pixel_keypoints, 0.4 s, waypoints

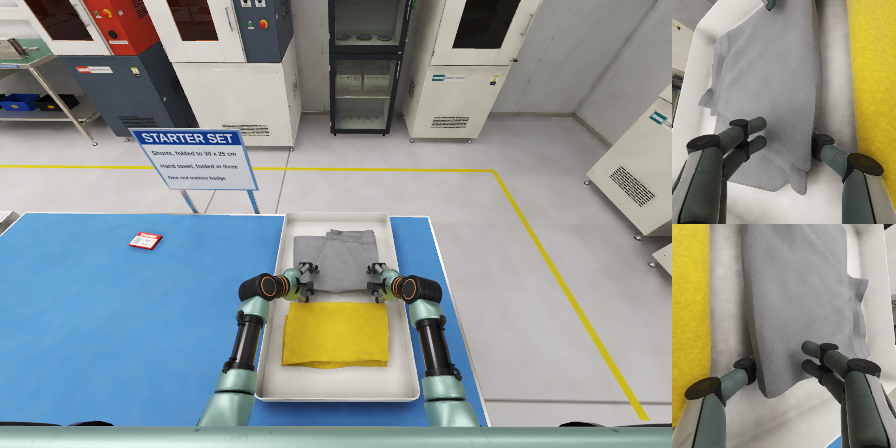R 119 184 817, -35 10 93, 0 -99 10, 38, tips 0 -28 146, 12 27 147, -12 27 147. L -75 182 818, 48 9 87, -1 100 -10, 38, tips 0 28 146, 12 -27 146, -12 -27 146. Base. Head 0 50. Camera 781, 0 -64 -77

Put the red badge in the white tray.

R557595482537604482535571485t500499500i500500500m500500500 L451594483475604482475571486t500500500i500500500m500499500
